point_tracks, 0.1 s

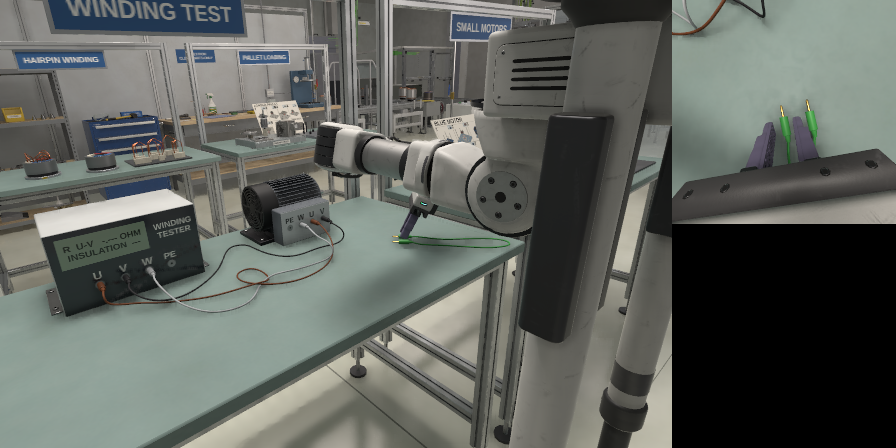R 188 21 1102, -37 85 38, 15 -35 93, 25. Base. Camera 442, -5 -94 -34
0: (424.0, 192.0, 1.057)
1: (404.1, 233.7, 1.081)
2: (403.9, 227.7, 1.123)
base: (0.000, 0.000, 0.000)

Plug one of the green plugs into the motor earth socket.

0: (423.8, 197.7, 1.063)
1: (404.0, 239.0, 1.087)
2: (403.9, 232.9, 1.129)
